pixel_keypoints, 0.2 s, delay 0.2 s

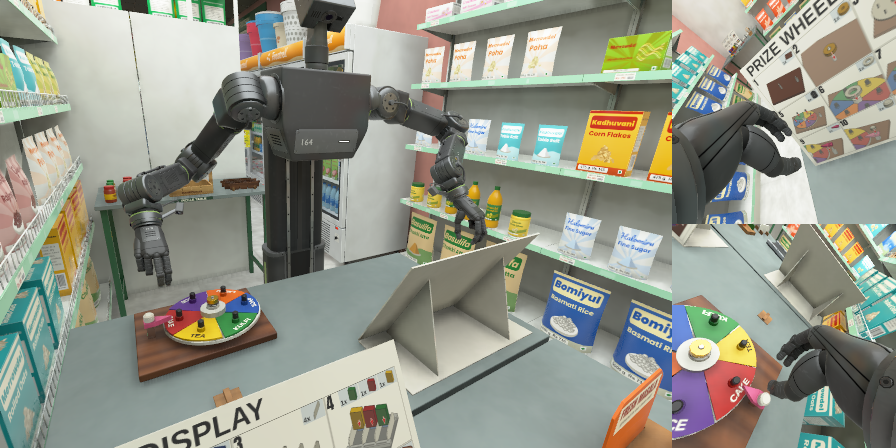R -388 120 766, -4 95 32, 55 28 -79, 29, tips 13 19 104, 20 61 105, 5 60 105, -8 34 55, -18 33 50. L 373 40 974, -3 95 32, -71 -25 66, 31, tips 13 -17 105, 20 -61 106, 6 -61 106, -9 -34 56, -18 -33 50. Base. Camera 540, 3 -95 -32

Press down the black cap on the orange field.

R366512617362575602379583623t500499500i500500500m500500500r500500501l499500500 L636458500621516497637522503t501500500m500500500r500500500l500500500 B500500500
